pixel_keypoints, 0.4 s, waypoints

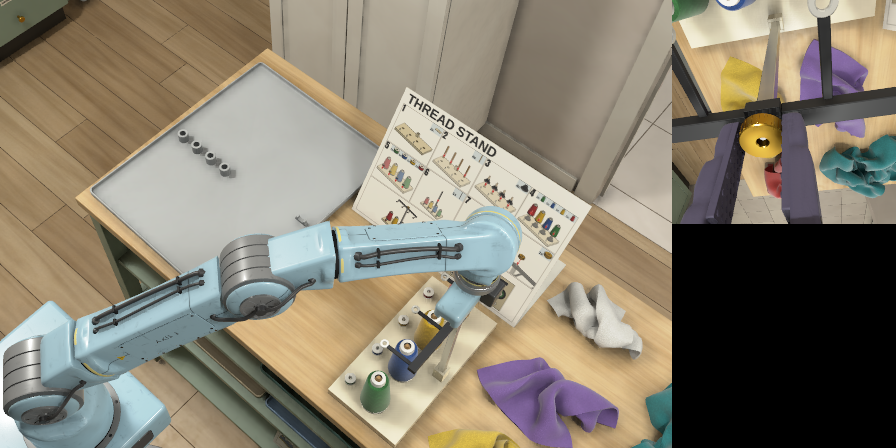R 208 126 1310, -3 53 85, 62 -66 43, 24. Base. Camera 1464, 2 -54 -84

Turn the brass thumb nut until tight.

R644570496624624503638622490 B500500500
